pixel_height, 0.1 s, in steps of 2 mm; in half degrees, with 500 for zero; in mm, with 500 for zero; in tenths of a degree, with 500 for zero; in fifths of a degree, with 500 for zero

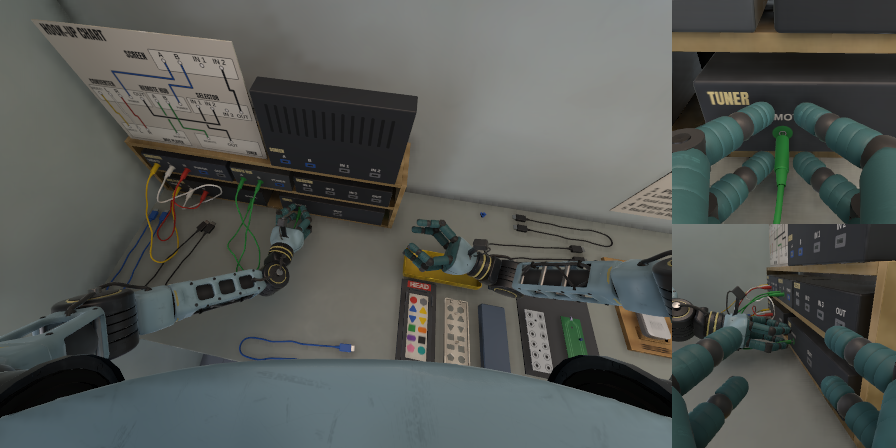R 185 575 287, -91 -9 41, 41 0 91, 50, tips 19 -33 131, 19 33 131, -19 33 131, -19 -33 131. L -109 665 412, 19 24 95, 98 0 -20, 11, tips 19 13 131, 19 -14 131, -19 -14 131, -19 14 131. Base. Head 0 60. Camera 1519, 0 87 49, 100 0 0

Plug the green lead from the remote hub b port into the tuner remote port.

R415238472500500500501t500501500i500500500m500501500r500500500 L296213427500500500494t500496500i500505500m500506500r500494500 B500500500
